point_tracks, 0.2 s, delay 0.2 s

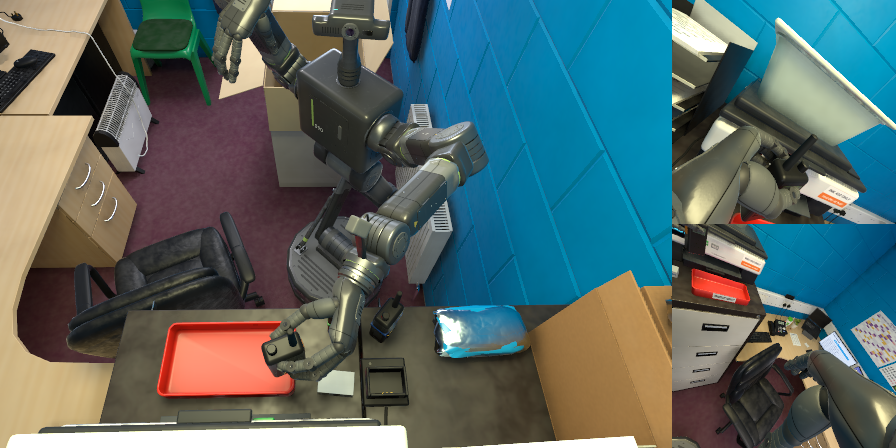R -170 -330 822, -2 52 85, -69 61 -39, 96, tips 15 -12 123, 21 106 124, 4 106 125, -13 107 122, -28 104 102. L -73 180 569, -91 42 3, -35 -79 50, 28, tips 16 -24 124, 22 -67 126, 4 -67 125, -12 -66 122, -27 -65 110. Camera 796, 2 -52 -85
0: (241.7, 4.0, 0.720)
1: (273.2, 49.3, 0.845)
2: (229.5, 75.0, 0.799)
3: (0.015, -0.012, 0.123)
4: (0.021, 0.106, 0.124)
5: (0.004, 0.106, 0.125)
6: (-0.013, 0.107, 0.122)
7: (-0.028, 0.104, 0.102)
10: (360.5, 314.9, 0.565)
11: (278.7, 334.1, 0.581)
12: (288.3, 366.2, 0.557)
13: (0.016, -0.024, 0.124)
14: (0.022, -0.067, 0.126)
15: (0.004, -0.067, 0.125)
16: (-0.012, -0.066, 0.122)
17: (-0.027, -0.065, 0.110)

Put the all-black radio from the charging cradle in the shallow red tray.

0: (242.0, 4.6, 0.719)
1: (273.5, 49.9, 0.844)
2: (229.8, 75.6, 0.799)
10: (300.0, 312.8, 0.607)
11: (226.4, 334.8, 0.620)
12: (230.8, 355.2, 0.603)
13: (0.016, -0.059, 0.111)
14: (0.021, -0.047, 0.119)
15: (0.004, -0.057, 0.122)
16: (-0.012, -0.062, 0.120)
17: (-0.026, -0.062, 0.109)
